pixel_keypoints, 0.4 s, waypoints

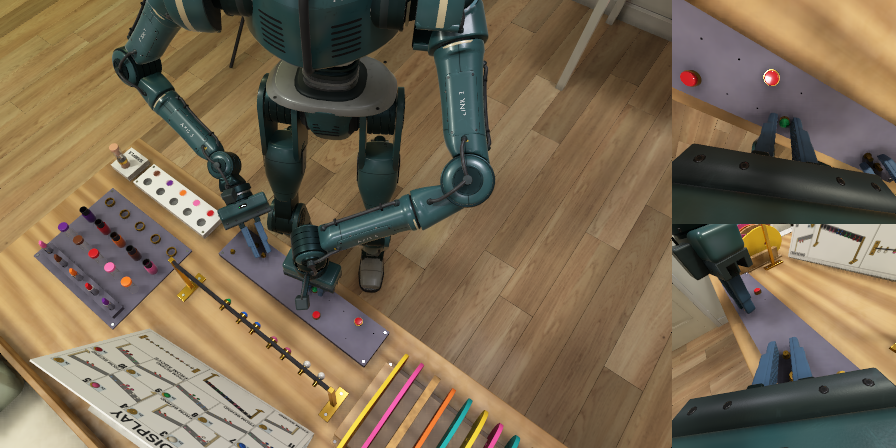R -169 59 1131, 39 92 3, -90 39 -19, 17. L -46 140 1093, 2 48 87, -92 -33 21, 20. Base. Camera 1037, -3 -48 -88

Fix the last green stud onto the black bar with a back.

R405467504433535504418544504 L475560501470589501486598501 B500500500
